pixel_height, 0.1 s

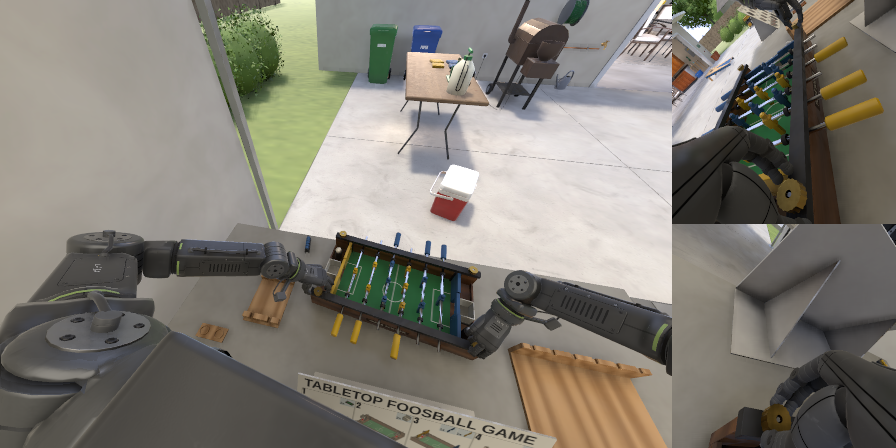R 368 646 149, 0 100 0, -73 0 -68, 18, tips 12 23 105, 20 53 105, 5 54 105, -8 36 47, -18 35 43. L -56 646 301, 0 100 0, -99 0 -15, 40, tips 12 -13 105, 20 -66 106, 5 -65 105, -8 -34 55, -18 -33 50. Base. Camera 747, 0 75 66, 100 0 0

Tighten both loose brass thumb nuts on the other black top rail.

R477345101500500500485t500515496i499492498m500496498r500499501l500499500 L317290100500500500499t500500500i500500500m500500500r500500500l500500500
